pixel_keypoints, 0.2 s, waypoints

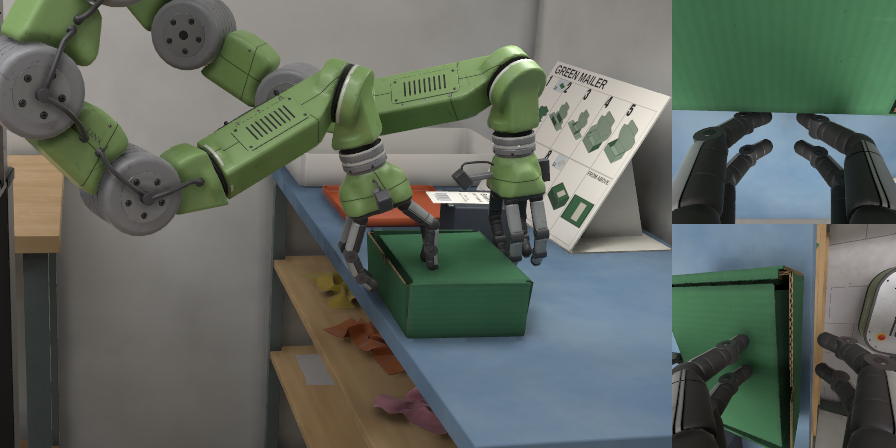R 84 59 1513, 30 90 32, -94 34 -8, 69, tips 19 -43 146, 18 42 146, -18 42 147, -18 -44 147. L 263 42 1610, 9 95 29, -18 -27 95, 24, tips 19 20 147, 18 -20 146, -18 -20 147, -18 19 146. Base. Camera 531, 5 -96 -27

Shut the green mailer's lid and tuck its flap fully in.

R535438499593541499529577499t500500500i500500500m500500500r500504500 L680426493678540492688552495t500500500i500500500m500500500r500500500 B500500500
